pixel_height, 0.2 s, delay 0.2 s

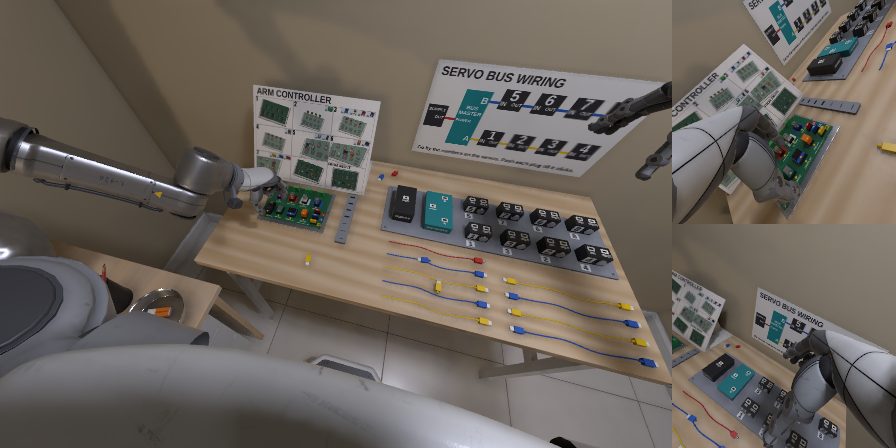R 485 263 350, -30 95 2, 8 0 100, 104, tips 9 -10 133, 25 112 135, 6 113 135, -11 113 131. L -179 534 451, 4 100 5, -68 6 -73, 38, tips 12 -13 134, 16 -88 135, 7 -47 80, -11 -43 71. Base. Head 14 54. Camera 653, 0 82 58, 100 0 0

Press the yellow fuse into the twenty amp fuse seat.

R620145389m500500500 L250199134498535502501t499500500i500500500m500500500r500500500 B500500500 E500500
